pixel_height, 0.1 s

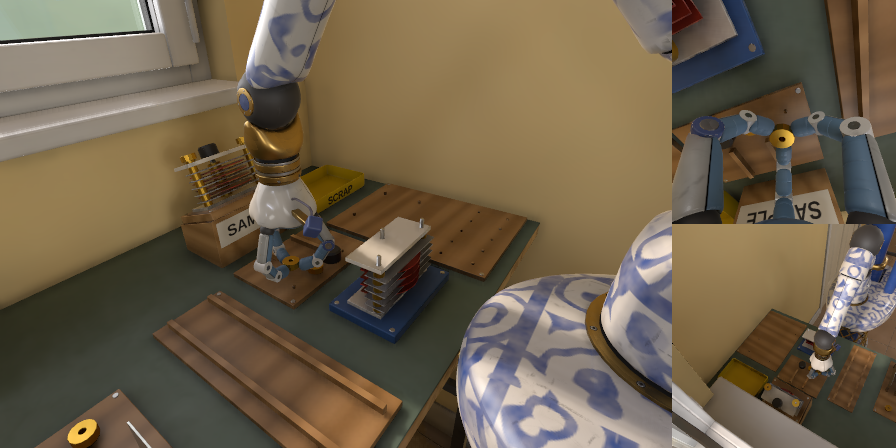R -84 337 465, 0 100 0, -100 0 -2, 21, tips 0 -20 132, 15 8 132, -16 9 132. Base. Camera 365, -2 49 87, 100 5 0

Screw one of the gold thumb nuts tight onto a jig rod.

R288242076500491500485t500504498i493496496m507497496 B500500500
